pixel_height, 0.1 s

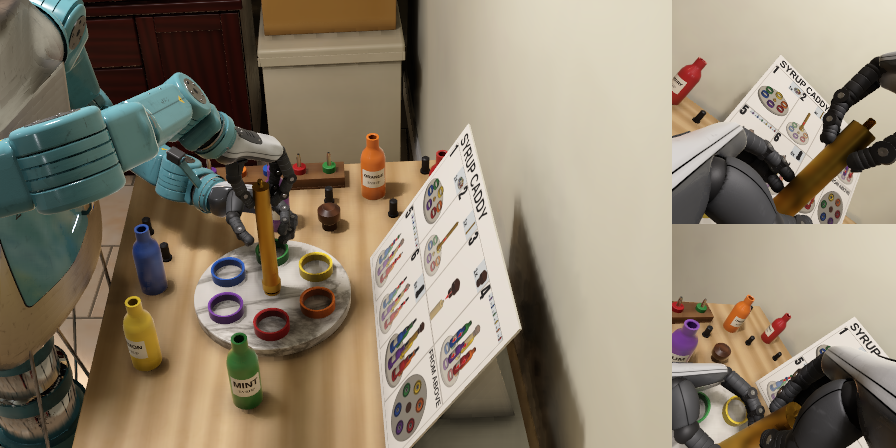R -140 818 1051, 0 100 0, 90 0 44, 17, tips 15 30 124, 21 61 125, 4 64 125. L -140 892 1053, 27 5 -96, -96 0 -27, 36, tips 15 -21 124, 21 -72 125, 4 -72 125. Base. Camera 1026, -2 64 77, 100 4 0

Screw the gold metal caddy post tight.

R260196207500519500485t503513496i499492497m500495498 L264234133500500500501t500500500i500500500m500500500 B500500500
